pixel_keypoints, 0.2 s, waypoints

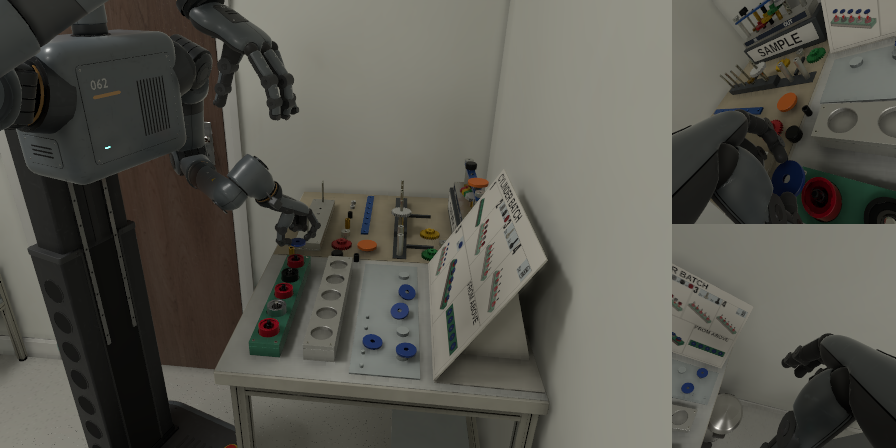R -119 -174 726, 0 90 43, 89 19 -41, 96, tips 17 -13 122, 29 106 123, 6 107 125, -18 107 121. L -94 43 1232, 1 91 43, -76 28 -58, 19, tips 17 -21 108, 26 -69 109, 6 -44 67, -13 -41 60. Base. Camera 645, 0 -90 -43

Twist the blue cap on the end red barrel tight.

R410183500385312500451324500t500500500 L456461502455531505463526498t502484494i499516492m500500499r500499499 B500500500
